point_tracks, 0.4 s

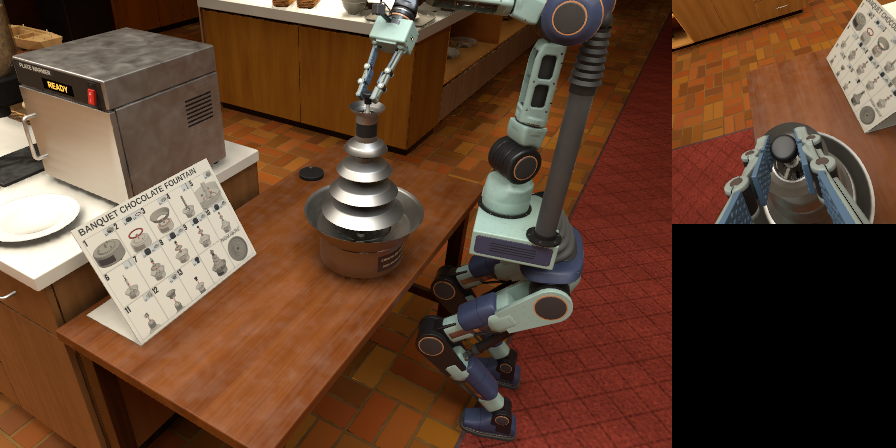R 79 -313 1293, -39 91 -11, -84 -31 45, 26. Base. Camera 923, 1 -84 -54
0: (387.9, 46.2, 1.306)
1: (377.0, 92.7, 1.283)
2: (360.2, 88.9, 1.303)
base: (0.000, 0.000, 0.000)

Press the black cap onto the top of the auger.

0: (387.1, 48.5, 1.308)
1: (374.0, 94.7, 1.288)
2: (362.1, 91.9, 1.303)
